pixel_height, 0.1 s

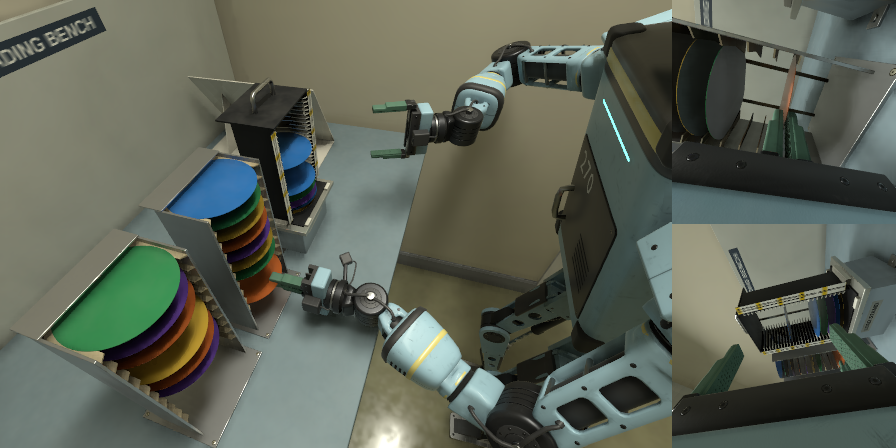R 77 434 695, -100 0 -6, 0 100 0, 110. L -155 604 405, -95 0 31, 0 100 0, 5. Base. Camera 694, -3 73 68, 100 4 0

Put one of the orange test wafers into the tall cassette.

R376132260 L276279091500500500495
